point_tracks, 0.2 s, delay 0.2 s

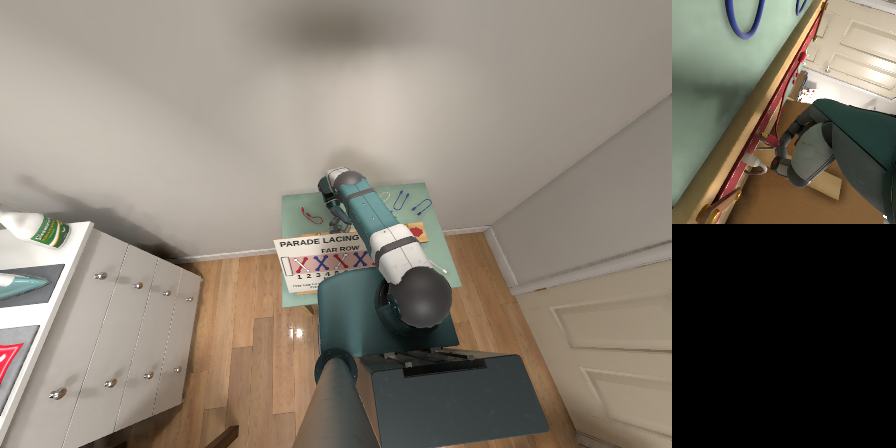R 9 63 984, -29 96 1, 95 29 -15, 0, tips 17 34 107, 20 48 107, 7 44 65. Base. Head -6 63. Camera 965, 0 -45 -89
0: (344.9, 211.2, 0.983)
1: (334.8, 236.6, 0.985)
2: (339.1, 238.0, 0.982)
3: (0.017, 0.034, 0.107)
4: (0.020, 0.048, 0.107)
5: (0.007, 0.044, 0.065)
base: (0.000, 0.000, 0.000)
head: (-0.098, 1.101)

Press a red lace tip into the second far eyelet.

0: (344.9, 211.8, 0.990)
1: (334.9, 237.1, 0.992)
2: (339.2, 238.5, 0.989)
3: (0.018, 0.040, 0.105)
4: (0.021, 0.044, 0.105)
